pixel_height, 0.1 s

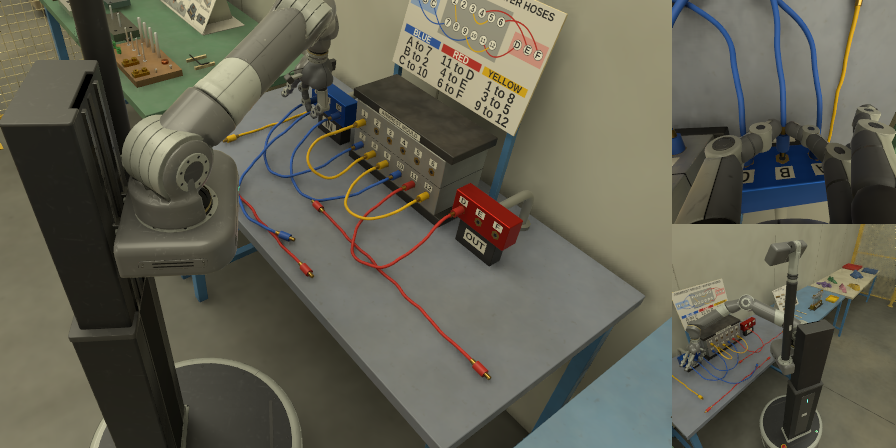R -25 903 1502, -6 99 13, -57 -14 81, 4, tips 0 -16 176, 30 103 174, 0 11 176, -30 103 174. Base. Camera 1026, 3 67 74, 100 -5 0

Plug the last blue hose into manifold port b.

R312108123500502501496t500528485i500506496m500462478r500506496 B500500500
